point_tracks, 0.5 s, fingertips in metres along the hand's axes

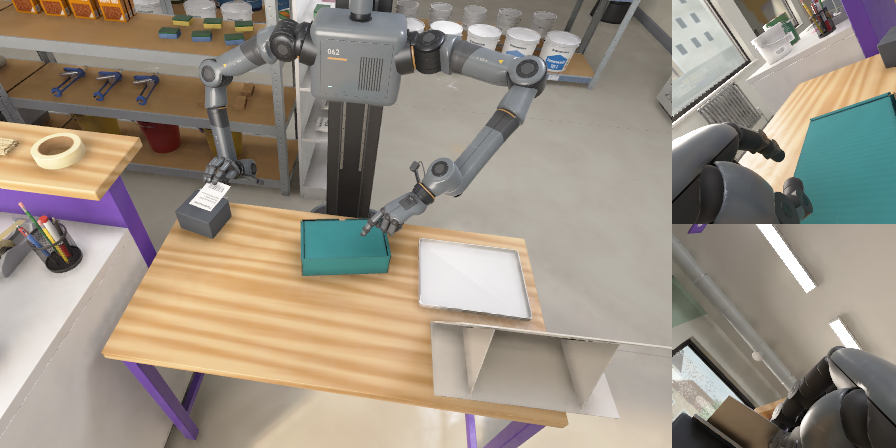R -390 -134 1290, -38 68 -62, 3 -66 -75, 0, tips 17 42 123, 24 53 125, 6 53 125, -13 48 121. L 132 18 1112, -29 69 66, 78 -23 58, 3, tips 35 -56 109, 29 -110 121, 6 -41 64, -13 -37 59. Base. Camera 1752, 3 -68 -73
0: (233.3, 159.2, 1.365)
1: (213.9, 183.4, 1.298)
2: (212.7, 178.8, 1.283)
3 thumb: (0.017, 0.042, 0.123)
4 index: (0.024, 0.053, 0.125)
5 middle: (0.006, 0.053, 0.125)
6 ring: (-0.013, 0.048, 0.121)
10: (400.0, 198.0, 1.032)
11: (385.6, 228.7, 1.119)
12: (379.6, 230.7, 1.105)
13 thumb: (0.035, -0.056, 0.109)
14 index: (0.029, -0.110, 0.121)
15 middle: (0.006, -0.041, 0.064)
16 ring: (-0.013, -0.037, 0.059)
base: (0.000, 0.000, 0.000)

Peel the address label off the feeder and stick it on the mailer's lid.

0: (234.0, 154.3, 1.359)
1: (214.5, 178.4, 1.292)
2: (213.3, 173.6, 1.277)
3 thumb: (0.022, 0.071, 0.108)
4 index: (0.023, 0.034, 0.116)
5 middle: (0.006, 0.043, 0.119)
10: (399.9, 198.2, 1.032)
11: (385.5, 228.9, 1.119)
12: (379.6, 230.9, 1.105)
14 index: (0.029, -0.109, 0.121)
15 middle: (0.006, -0.041, 0.065)
